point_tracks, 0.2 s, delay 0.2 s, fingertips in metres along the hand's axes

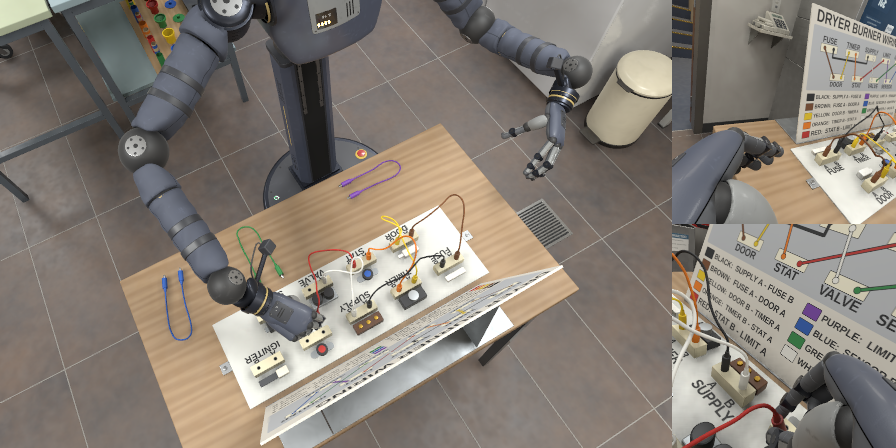R -43 197 1097, 40 25 88, 77 43 -47, 1, tips 15 36 124, 17 58 126, 7 45 63, -10 42 56, -22 42 51. L 421 -165 1183, -74 52 43, -27 -81 53, 96, tips 15 12 123, 21 -106 124, 4 -106 125, -13 -107 122, -28 -104 102. Camera 1131, -4 -46 -89
0: (288.4, 309.3, 0.991)
1: (311.4, 312.2, 1.102)
2: (318.6, 317.1, 1.093)
3 thumb: (0.015, 0.036, 0.124)
4 index: (0.017, 0.058, 0.126)
5 middle: (0.007, 0.045, 0.063)
6 ring: (-0.010, 0.042, 0.056)
7 little: (-0.022, 0.042, 0.051)
10: (564.6, 120.6, 1.131)
11: (505.4, 134.3, 1.213)
12: (528.2, 170.9, 1.152)
13 thumb: (0.015, 0.012, 0.123)
14 index: (0.021, -0.106, 0.124)
15 middle: (0.004, -0.106, 0.125)
16 ring: (-0.013, -0.107, 0.122)
17 little: (-0.028, -0.104, 0.102)

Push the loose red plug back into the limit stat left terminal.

0: (281.5, 319.6, 0.989)
1: (313.6, 314.9, 1.094)
2: (319.6, 321.2, 1.084)
3 thumb: (0.016, 0.045, 0.122)
4 index: (0.018, 0.049, 0.123)
6 ring: (-0.011, 0.042, 0.056)
10: (564.6, 120.6, 1.131)
11: (505.5, 134.4, 1.213)
12: (528.3, 171.0, 1.152)
